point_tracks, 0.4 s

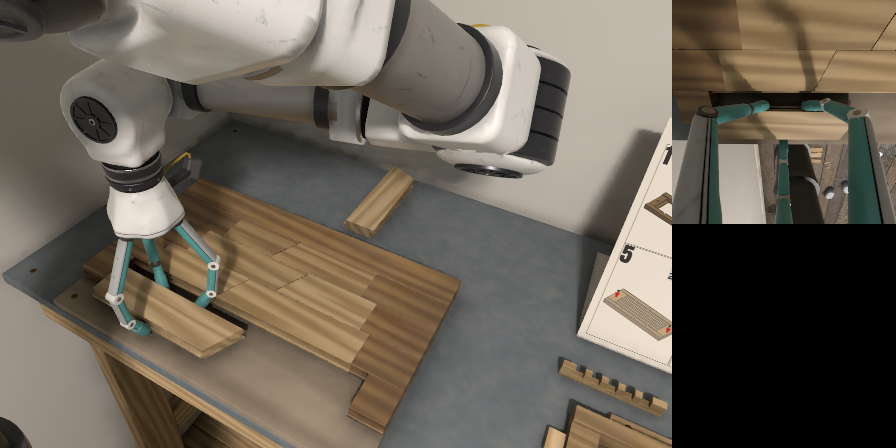R -221 105 686, -3 76 64, 51 56 -65, 63, tips 0 -32 198, 29 20 199, -41 23 201. Base. Camera 563, 3 -76 -65
0: (151.4, 234.1, 0.609)
1: (160.7, 281.5, 0.713)
2: (179.5, 323.0, 0.659)
3: (0.000, -0.032, 0.198)
4: (0.029, 0.020, 0.199)
5: (-0.041, 0.023, 0.201)
base: (0.000, 0.000, 0.000)

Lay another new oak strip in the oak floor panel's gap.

0: (148.4, 236.5, 0.615)
1: (159.5, 286.4, 0.715)
2: (174.6, 320.4, 0.670)
3: (0.000, -0.026, 0.197)
4: (0.018, 0.020, 0.197)
5: (-0.020, 0.011, 0.197)
